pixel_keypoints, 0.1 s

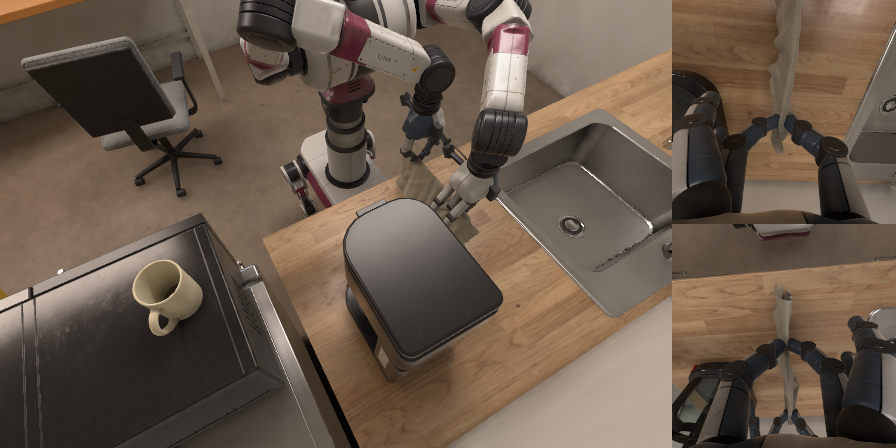R 205 -169 856, 7 57 82, 89 -41 21, 0, tips 0 -8 146, 23 78 145, 0 9 147, -23 77 145. L 288 -34 771, 6 51 86, 88 -43 18, 0, tips 0 8 145, 23 -78 145, 0 -9 147, -23 -78 145. Camera 1723, -5 -51 -86

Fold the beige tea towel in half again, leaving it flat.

R594345532583403529590400529t500515493i500500500m500479489r500500500 L647429535636472531626480530t500486492i500500500m500521490r500500500
